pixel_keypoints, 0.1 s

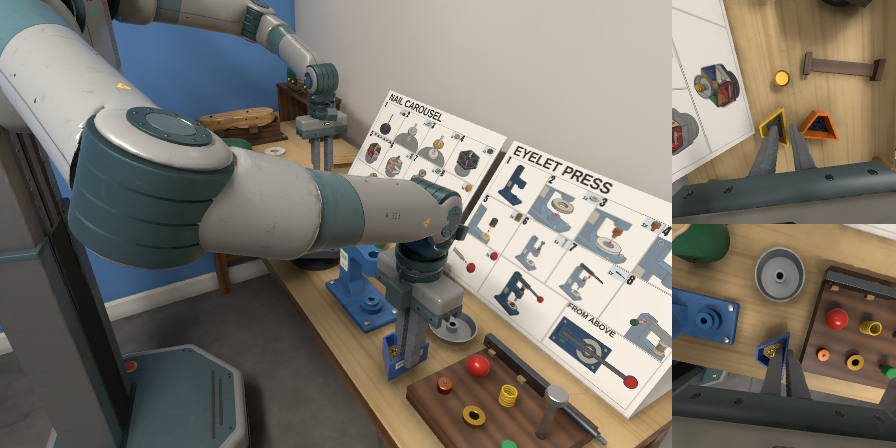R 112 205 688, -1 86 51, 56 43 -71, 8. L -38 -138 1221, -1 85 52, -89 23 -39, 21. Base. Camera 574, 1 -86 -52

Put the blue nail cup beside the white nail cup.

R579579474567666472575678480 L485363500 B500500500
